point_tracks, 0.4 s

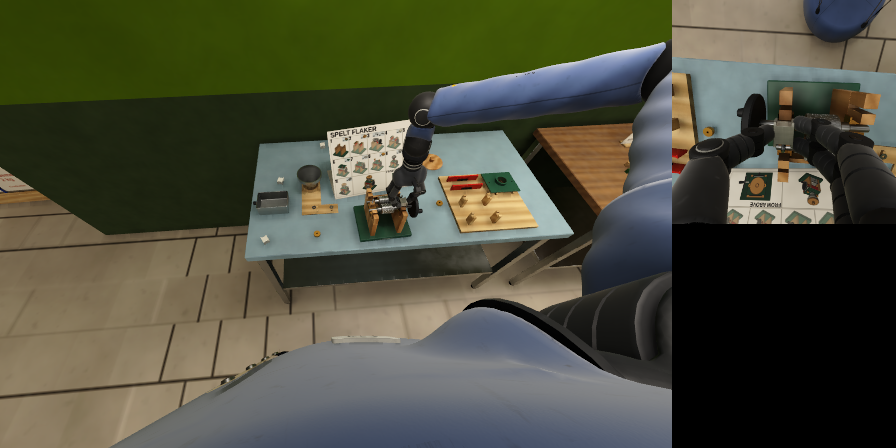R 255 -91 939, 8 54 84, -99 12 1, 21, tips 0 -23 176, 15 20 178, -15 21 178. Base. Camera 904, 0 -54 -84
0: (407.9, 176.9, 0.838)
1: (407.9, 198.2, 0.938)
2: (397.1, 199.5, 0.939)
3: (0.000, -0.023, 0.176)
4: (0.015, 0.020, 0.178)
5: (-0.015, 0.021, 0.178)
base: (0.000, 0.000, 0.000)

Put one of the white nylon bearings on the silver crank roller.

0: (407.7, 177.2, 0.840)
1: (405.8, 198.7, 0.941)
2: (398.8, 199.5, 0.941)
3: (0.000, -0.015, 0.174)
4: (0.015, 0.015, 0.176)
5: (-0.015, 0.015, 0.176)
